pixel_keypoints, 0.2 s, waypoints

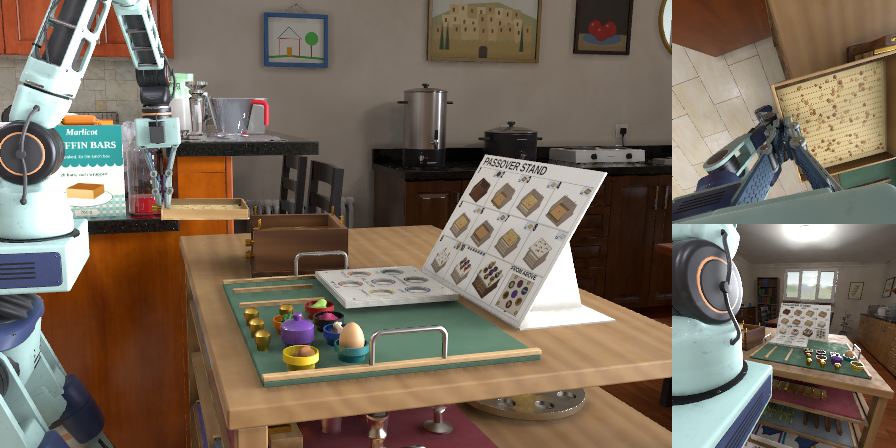R -392 -57 1553, 3 98 17, 98 -7 20, 4. Base. Camera 376, 1 -98 -17

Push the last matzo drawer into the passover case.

R320406510320485511328484510 B500500500
